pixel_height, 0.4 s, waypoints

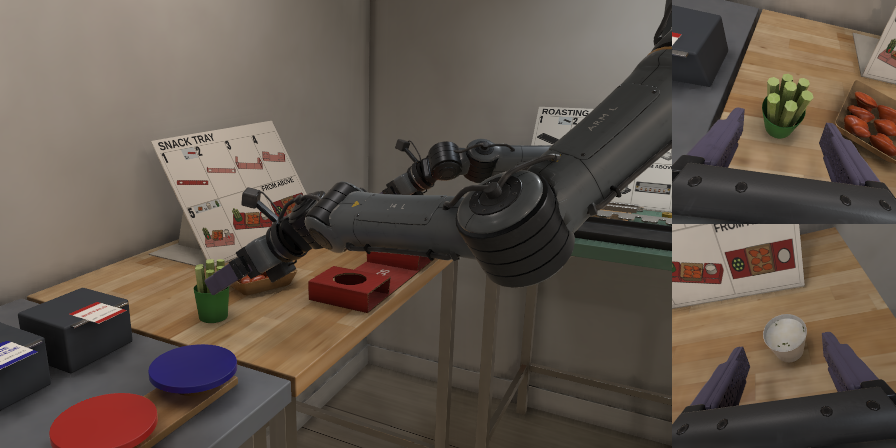R 95 372 1449, -71 57 41, 50 0 87, 82. L -176 372 974, -71 58 41, 50 0 87, 85. Base. Camera 461, 0 28 96, 100 1 0

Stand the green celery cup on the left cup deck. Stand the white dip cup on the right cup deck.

R357213057500500500500 L211287056500500500500 B500500500
